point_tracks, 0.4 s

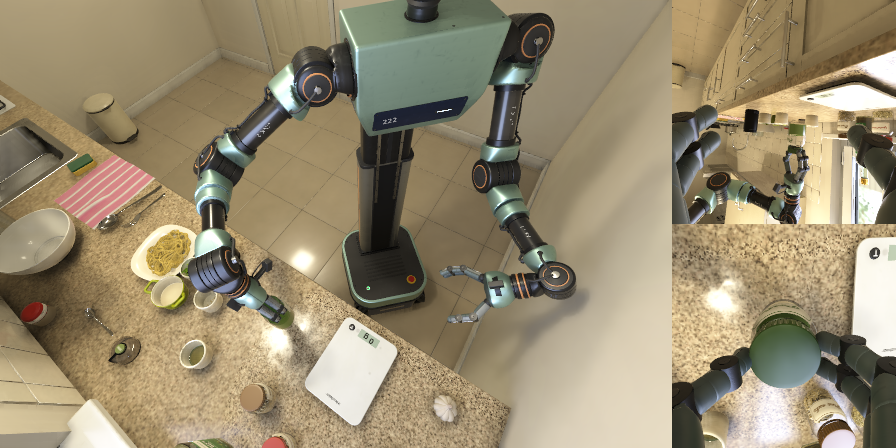R -168 205 757, 24 52 82, 80 38 -47, 46, tips 0 -32 145, 12 32 146, -12 31 146. L 299 187 795, -82 26 51, -4 86 -50, 104, tips 0 61 146, 12 -60 147, -12 -60 147. Camera 1815, -8 -54 -84
0: (244.1, 289.0, 0.659)
1: (258.6, 298.7, 0.773)
2: (277.0, 312.1, 0.741)
3: (0.000, -0.032, 0.145)
4: (0.012, 0.032, 0.146)
5: (-0.012, 0.031, 0.146)
10: (499.5, 287.6, 0.734)
11: (452.8, 318.3, 0.764)
12: (445.9, 272.0, 0.826)
13: (0.000, 0.061, 0.146)
14: (0.012, -0.060, 0.147)
15: (-0.012, -0.060, 0.147)

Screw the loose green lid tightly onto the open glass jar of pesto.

0: (207.9, 289.1, 0.662)
1: (226.1, 298.5, 0.775)
2: (237.0, 312.5, 0.751)
3: (0.000, -0.006, 0.137)
4: (0.012, 0.009, 0.140)
5: (-0.012, 0.011, 0.141)
10: (499.6, 287.5, 0.734)
11: (452.9, 318.3, 0.764)
12: (446.0, 271.9, 0.826)
13: (0.000, 0.061, 0.145)
14: (0.012, -0.060, 0.146)
15: (-0.012, -0.061, 0.147)
